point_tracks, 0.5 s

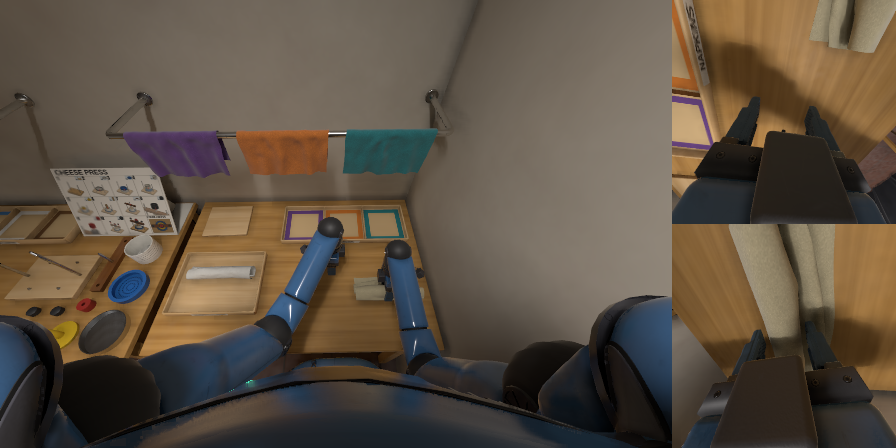R 190 247 843, 0 73 69, 0 -69 73, 58. L -16 149 850, 0 59 80, 0 80 -59, 66. Base. Camera 857, 0 -59 -80
0: (391.3, 270.3, 0.760)
1: (387.8, 298.8, 0.814)
2: (384.3, 279.9, 0.871)
10: (330.3, 246.1, 0.754)
11: (330.7, 273.1, 0.825)
12: (330.9, 252.4, 0.876)
base: (0.000, 0.000, 0.000)

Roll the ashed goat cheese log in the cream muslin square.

0: (392.3, 268.3, 0.748)
1: (388.3, 296.4, 0.806)
2: (384.9, 277.1, 0.861)
